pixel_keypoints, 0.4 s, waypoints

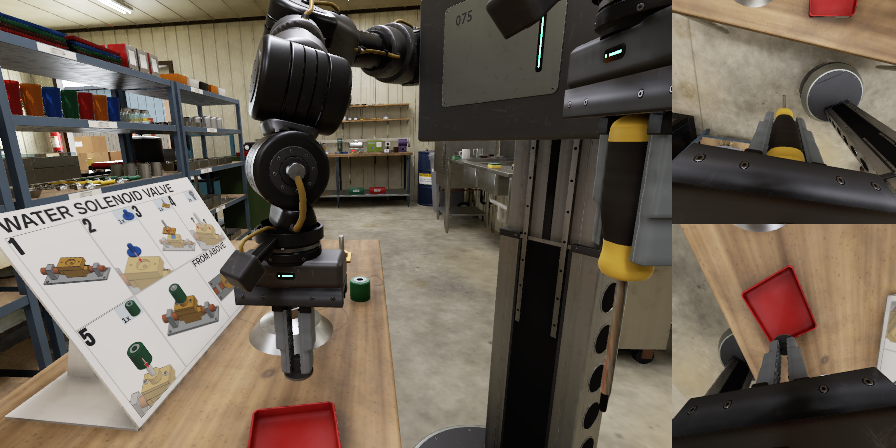R -43 150 393, 3 98 21, -99 1 13, 10. L 186 7 222, 5 97 24, 12 -24 96, 29. Camera 336, -3 -97 -23

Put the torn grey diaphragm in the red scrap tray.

R468622553480771532462769529 L826199499783509442805522567
